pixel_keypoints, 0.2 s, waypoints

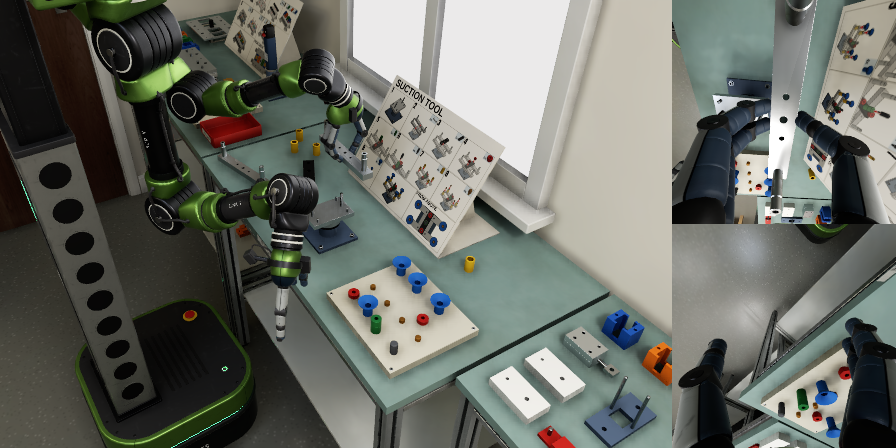R -92 162 1205, 1 78 63, 19 -62 76, 126, tips 0 -75 146, 12 74 147, -12 74 147. L 22 -175 1461, 1 78 63, 87 -32 38, 22, tips 0 20 145, 12 -20 146, -12 -20 146. Base. Camera 970, -1 -78 -63

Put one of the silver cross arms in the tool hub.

R450554500443661500462583500 L506356472511420472500425476t500481493i500516494m500516494 B501501500
